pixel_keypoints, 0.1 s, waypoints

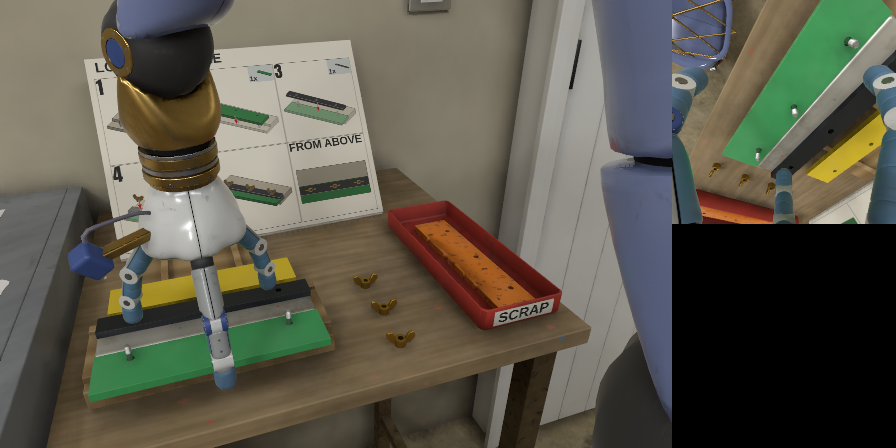R -122 89 477, 1 86 51, -38 -47 80, 138, tips 0 -75 147, 68 39 147, -67 39 147. Base. Camera 381, -2 -89 -46

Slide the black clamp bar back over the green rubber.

R353465522410686557339580481t500508499i491495499m509495499 B500500500
